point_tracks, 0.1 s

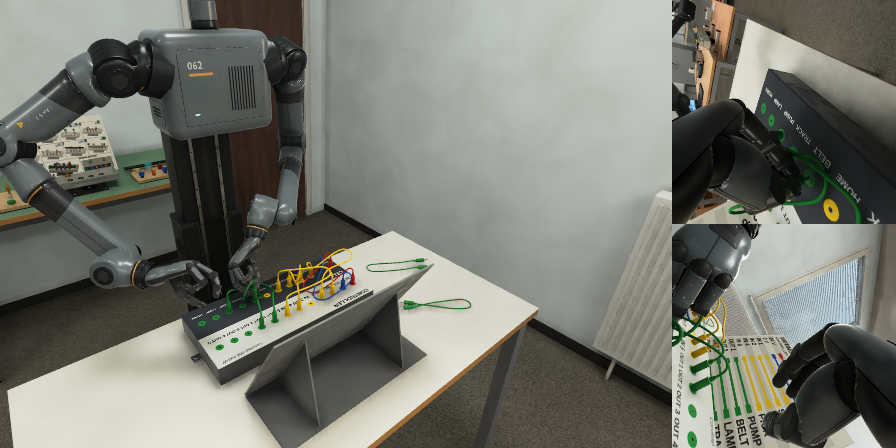R -295 170 931, 68 73 5, 73 -69 3, 25, tips 17 26 123, 25 67 125, 6 67 124, -13 40 67. L -230 175 1102, 36 93 6, 83 -34 44, 0, tips 17 -36 124, 24 -49 124, 6 -57 126, -13 -42 60. Base. Camera 763, 2 -89 -46
0: (171.0, 258.8, 0.925)
1: (200.4, 303.0, 0.930)
2: (214.6, 289.6, 0.932)
3: (0.017, 0.026, 0.123)
4: (0.025, 0.067, 0.125)
5: (0.006, 0.067, 0.124)
6: (-0.013, 0.040, 0.067)
10: (234.7, 246.3, 1.095)
11: (254.4, 285.5, 1.106)
12: (247.6, 288.6, 1.097)
13: (0.017, -0.036, 0.124)
14: (0.024, -0.049, 0.124)
15: (0.006, -0.057, 0.126)
16: (-0.013, -0.042, 0.060)
base: (0.000, 0.000, 0.000)

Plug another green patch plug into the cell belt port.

4: (0.026, 0.068, 0.124)
5: (0.006, 0.068, 0.124)
10: (234.8, 247.2, 1.096)
11: (254.4, 286.3, 1.107)
12: (247.7, 289.3, 1.099)
13: (0.017, -0.041, 0.122)
14: (0.024, -0.048, 0.124)
15: (0.006, -0.052, 0.124)
16: (-0.014, -0.042, 0.060)
